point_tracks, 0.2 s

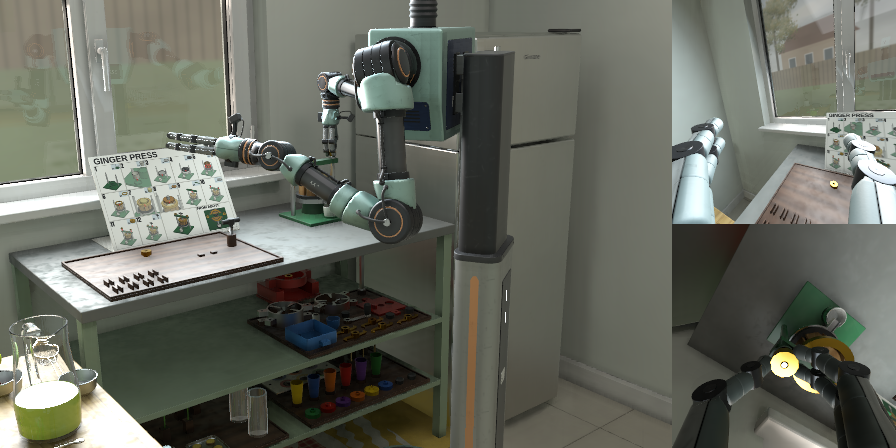R -14 -251 2628, 2 97 26, -24 25 -94, 21, tips 0 -20 145, 12 18 146, -12 17 146. L -346 -196 1821, -91 -18 38, 39 -7 92, 126, tips 0 75 145, 12 -74 147, -12 -74 147. Base. Camera 650, -1 -97 -26
0: (330.2, 115.2, 2.597)
1: (332.3, 149.1, 2.647)
2: (329.4, 151.1, 2.609)
3: (0.000, -0.020, 0.145)
4: (0.012, 0.018, 0.146)
5: (-0.012, 0.017, 0.146)
10: (233.3, 148.1, 1.775)
11: (207.0, 142.0, 1.888)
12: (172.2, 140.1, 1.754)
13: (0.000, 0.075, 0.145)
14: (0.012, -0.074, 0.147)
15: (-0.012, -0.074, 0.147)
base: (0.000, 0.000, 0.000)

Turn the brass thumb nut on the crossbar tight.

0: (330.5, 115.5, 2.597)
1: (333.7, 149.9, 2.636)
2: (328.5, 150.9, 2.619)
3: (0.000, -0.005, 0.139)
4: (0.012, 0.007, 0.142)
5: (-0.012, 0.006, 0.142)
10: (233.5, 148.1, 1.775)
11: (207.1, 142.0, 1.888)
12: (172.3, 140.0, 1.754)
